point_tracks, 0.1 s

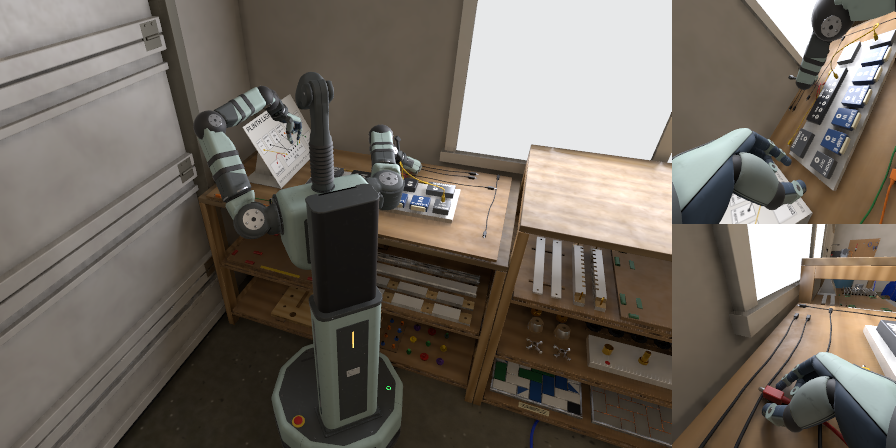R 357 -257 2004, 22 16 96, 91 32 -26, 11, tips 13 22 105, 13 55 105, 5 37 63, -8 34 56. L -153 -315 1624, 3 82 58, -59 48 -65, 13, tips 13 -21 104, 13 -57 105, 5 -37 62, -9 -34 55. Base. Camera 996, -3 -81 -58
0: (411.7, 159.0, 1.889)
1: (409.9, 165.9, 2.008)
2: (416.3, 167.8, 2.000)
3: (0.013, 0.022, 0.105)
4: (0.013, 0.055, 0.105)
5: (0.005, 0.037, 0.063)
6: (-0.008, 0.034, 0.056)
10: (290.9, 106.7, 1.554)
11: (290.8, 139.7, 1.613)
12: (296.6, 136.5, 1.634)
13: (0.013, -0.021, 0.104)
14: (0.013, -0.057, 0.105)
15: (0.005, -0.037, 0.062)
16: (-0.009, -0.034, 0.055)
base: (0.000, 0.000, 0.000)

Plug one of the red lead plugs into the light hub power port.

0: (412.0, 159.2, 1.890)
1: (410.9, 166.4, 2.009)
2: (415.7, 167.8, 2.003)
3: (0.013, 0.028, 0.105)
4: (0.013, 0.050, 0.105)
10: (291.0, 106.7, 1.554)
11: (290.8, 139.7, 1.613)
12: (296.7, 136.5, 1.635)
13: (0.013, -0.021, 0.105)
14: (0.013, -0.058, 0.105)
base: (0.000, 0.000, 0.001)
